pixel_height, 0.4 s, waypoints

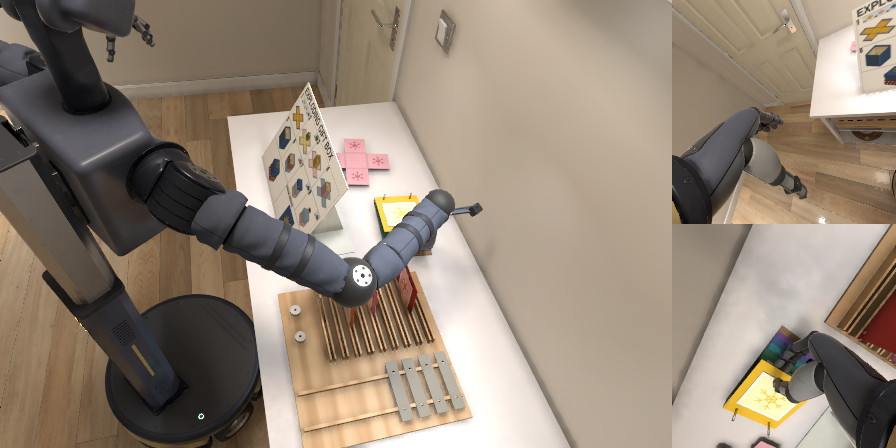R 286 949 763, -8 60 79, 5 80 -60, 15, tips 15 32 124, 23 62 125, 6 62 126, -10 40 66, -21 39 59. L -501 660 1096, 0 100 0, -66 0 -75, 96, tips 15 12 123, 21 -106 124, 4 -106 125, -13 -107 122, -28 -104 102. Base. Camera 1002, 5 78 63, 100 -6 0

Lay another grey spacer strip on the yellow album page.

R422220099483500498499t500500500i500501501m500500500r500500500l500500500 L130049342 B500500500
